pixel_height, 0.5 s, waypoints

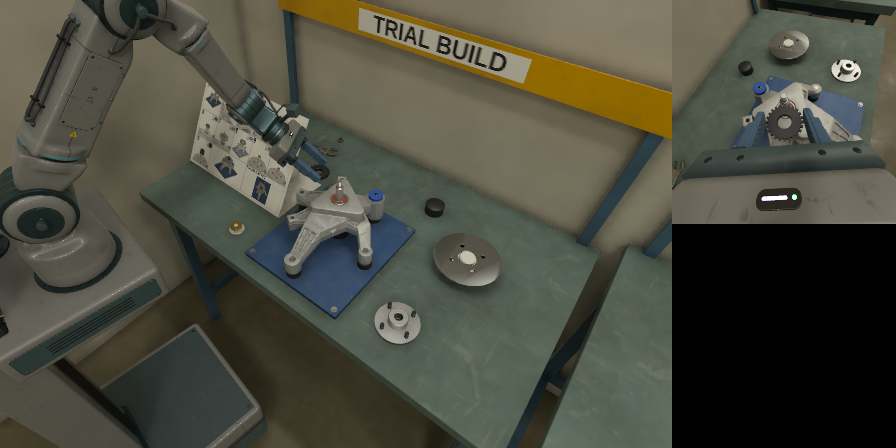R -40 651 793, 72 67 -17, -24 1 -97, 54. Base. Camera 882, 0 73 68, 100 -1 0

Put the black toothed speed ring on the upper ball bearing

R338173226500501500490 B500500500
